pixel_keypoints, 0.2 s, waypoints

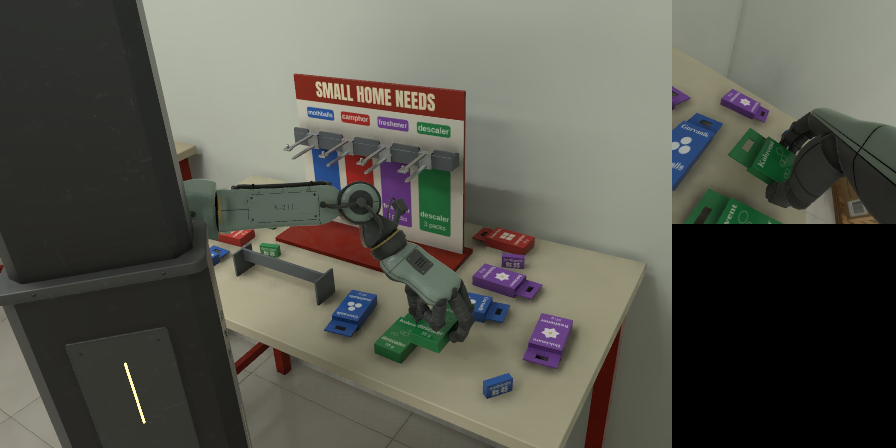R 182 176 1083, 17 84 51, 77 21 -61, 52, tips 19 18 149, 30 89 150, 9 90 149, -13 50 71. Base. Camera 1522, -9 -88 -47

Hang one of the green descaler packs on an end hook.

R587559503585628505612642513t501516498i499492499m500492498r500501497 B500500500
